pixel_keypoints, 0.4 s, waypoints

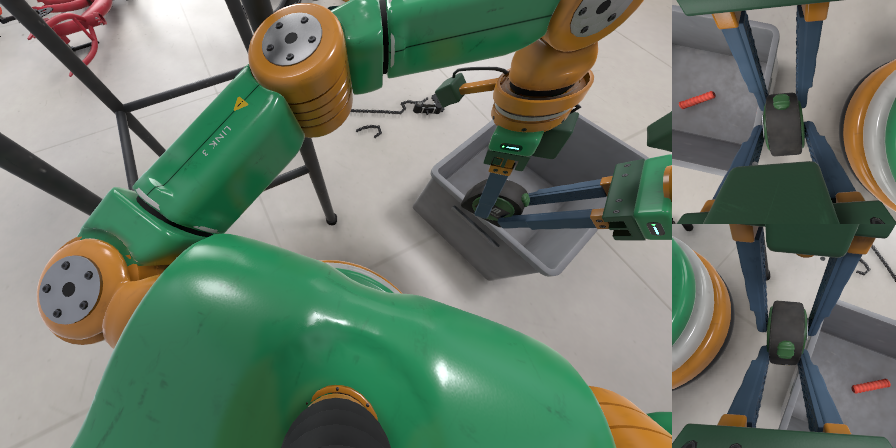R 268 -19 337, -41 6 91, 57 -76 31, 32. L 235 -43 342, 28 52 81, -56 77 -31, 46. Head 19 69. Camera 587, 0 -36 -93

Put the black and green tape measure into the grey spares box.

R810460497674487512678472484 L684349483643484482661426494
